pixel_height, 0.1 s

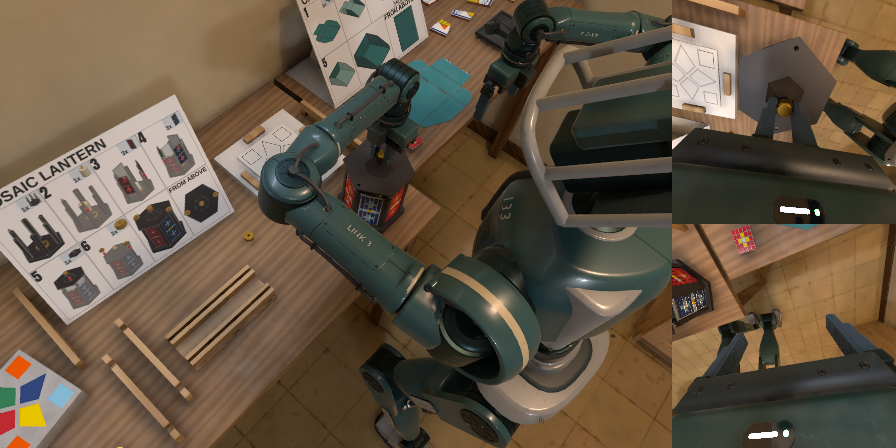R 399 807 804, 0 100 0, 74 0 67, 110. L 145 841 669, 0 100 0, 74 0 -67, 21. Base. Camera 1039, 5 86 51, 100 -6 0

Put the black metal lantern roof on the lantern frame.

R495101233 L380156195500500500479 B500500500
